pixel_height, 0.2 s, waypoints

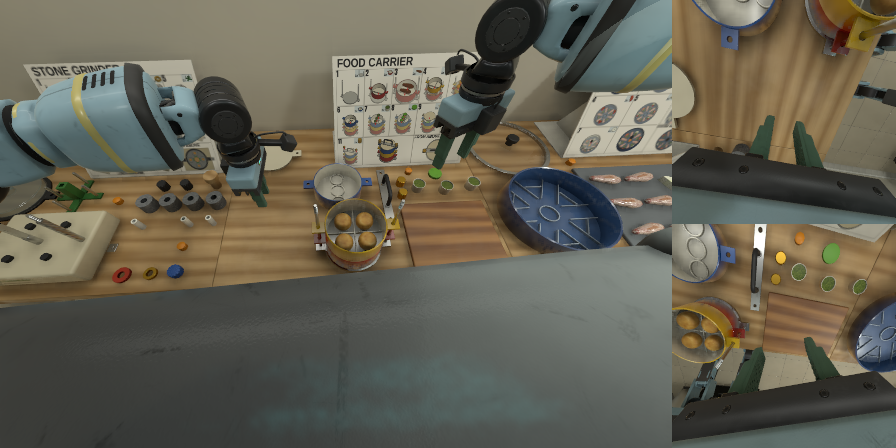R 234 326 345, 6 100 -8, 89 -2 46, 55. L -168 414 311, 0 100 0, 4 0 -100, 27. Base. Head -6 60. Camera 559, 0 87 50, 100 0 0

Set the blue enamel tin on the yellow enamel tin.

R464151224502509500500 L269192144500509500500 B500500500 E501500
